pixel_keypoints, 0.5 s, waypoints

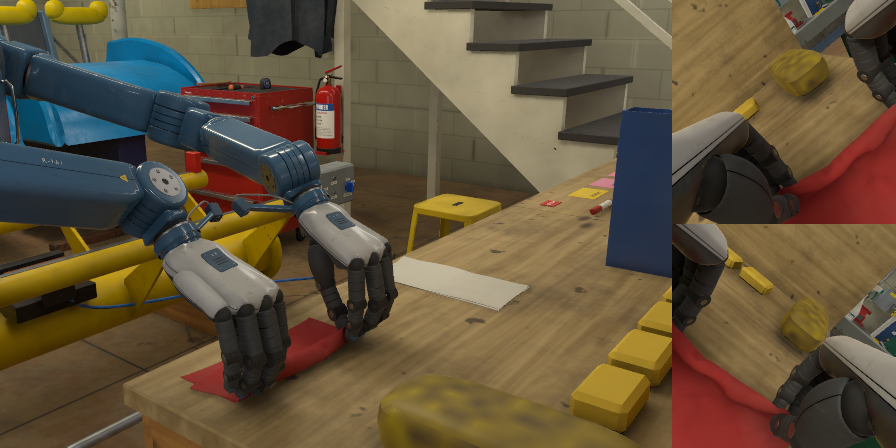R -109 203 940, 12 97 21, 83 2 -56, 0, tips 22 63 175, 30 82 178, 5 78 177, -18 76 172, -39 79 155. L 21 160 1088, 10 98 18, -71 -5 70, 0, tips 21 -57 176, 30 -76 178, 5 -72 177, -18 -78 172, -39 -73 155. Camera 1345, -1 -96 -28

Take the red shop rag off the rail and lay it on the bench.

R407595499404718509435726488t499470502i500519501m500524501r500527501l499521501 L506540499502647509526655488t500525501i500478500m500473502r500477501l498474501
